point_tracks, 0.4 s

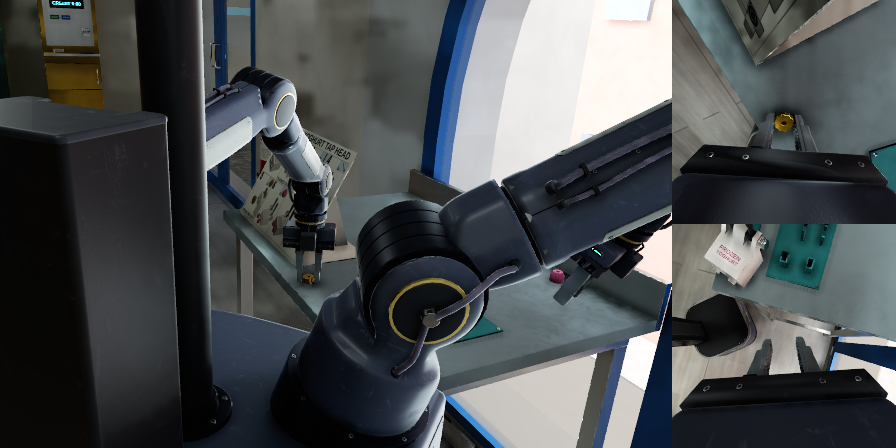R 362 105 907, -35 74 57, 69 -21 69, 34. L -61 115 1295, -5 94 34, 100 7 -5, 27. Base. Camera 563, 4 -94 -34
0: (616.5, 234.4, 0.838)
1: (561.0, 296.0, 0.888)
2: (575.4, 285.9, 0.926)
10: (309.2, 223.9, 1.254)
11: (318.0, 275.5, 1.294)
12: (297.0, 274.1, 1.296)
base: (0.000, 0.000, 0.000)

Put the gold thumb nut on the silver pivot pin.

10: (309.3, 216.9, 1.249)
11: (312.1, 268.5, 1.289)
12: (303.1, 267.8, 1.290)
